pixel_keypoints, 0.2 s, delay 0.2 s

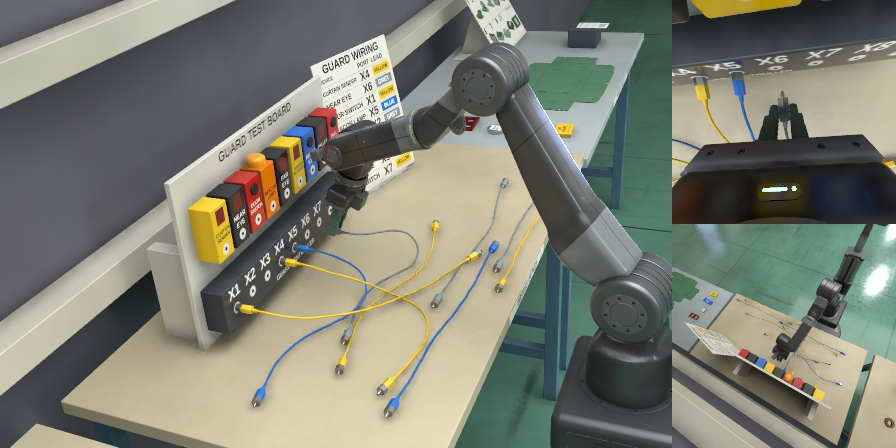R -2 7 1751, -24 77 59, 45 -45 77, 15. Base. Camera 914, -10 -88 -46

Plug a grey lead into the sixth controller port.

R503445508487514510492508504 B500500500
